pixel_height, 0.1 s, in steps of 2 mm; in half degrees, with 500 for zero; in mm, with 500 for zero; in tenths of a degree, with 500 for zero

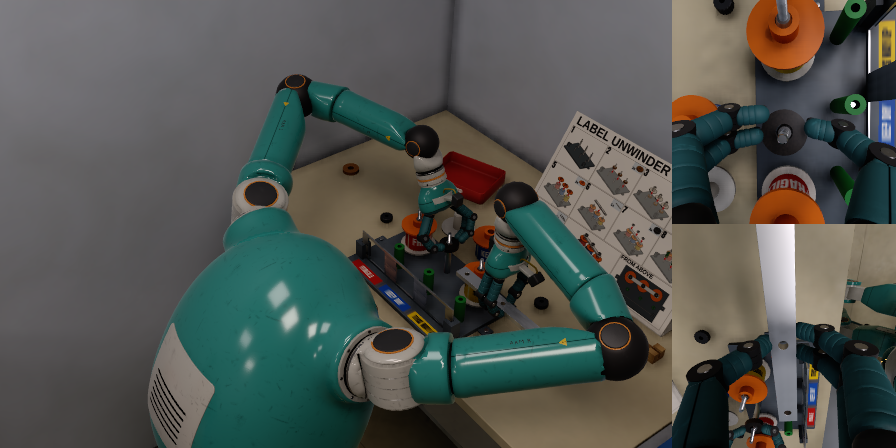R 284 1102 1132, 1 100 1, -83 1 -56, 17, tips 0 -18 144, 12 16 146, -12 16 145. L 220 1164 1369, 29 90 -33, -86 9 -51, 32, tips 0 26 130, 12 -20 130, -12 -26 131. Base. Camera 2104, -1 63 78, 100 2 0

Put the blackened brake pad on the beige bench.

R502303501500500500485t500534480i500471486m500471485 L453232488500500500484t500493497i500502499m500507498 B500500500
